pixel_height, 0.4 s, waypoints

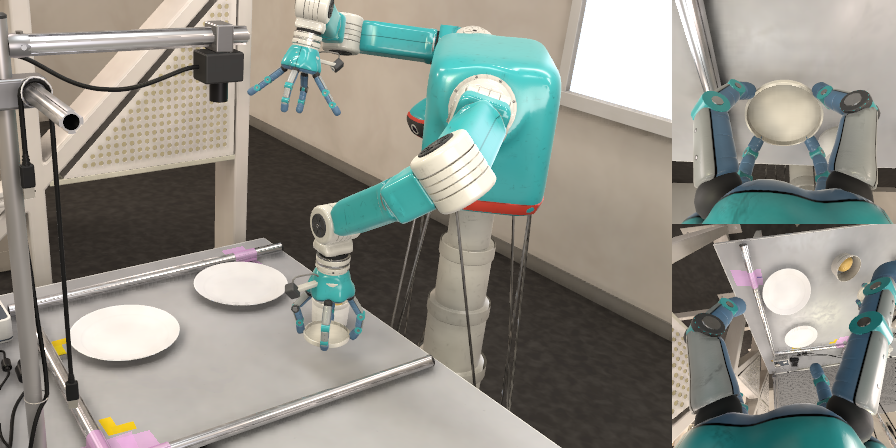R -62 414 1591, -15 96 -22, -23 -25 -94, 102, tips 0 -58 123, 96 0 109, 0 58 123, -96 0 109. L 35 723 1211, -1 100 0, -100 -1 9, 79, tips 0 47 123, 47 0 123, 0 -46 123, -46 0 123. Camera 792, 3 39 92, 100 -7 0

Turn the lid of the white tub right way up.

R292140312461516522475t500510500i500500500m500483500r500500500 L292295109500500500485t500487499i480501497m500519497r520501497
